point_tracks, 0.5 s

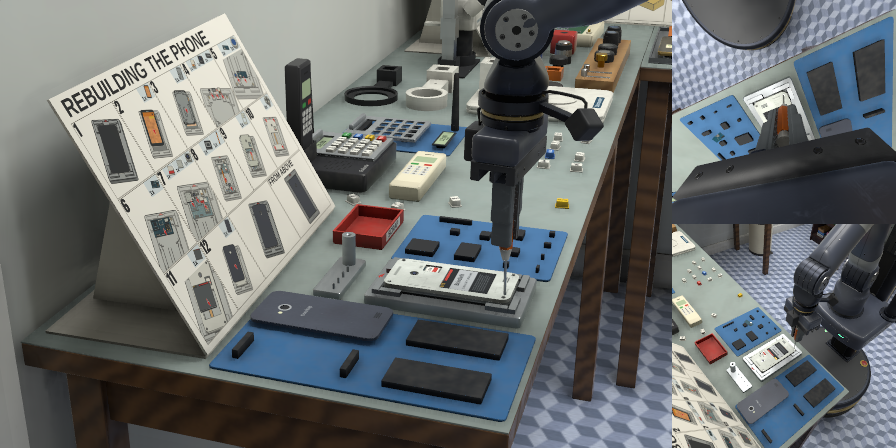R 180 7 1088, 1 92 40, -45 36 -82, 13. Base. Camera 537, -2 -92 -39
0: (510.8, 121.9, 1.041)
1: (509.2, 224.3, 1.102)
2: (499.4, 235.7, 1.074)
base: (0.000, 0.000, 0.000)

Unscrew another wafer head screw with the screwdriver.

0: (512.1, 121.0, 1.041)
1: (515.3, 228.7, 1.089)
2: (496.6, 229.2, 1.089)
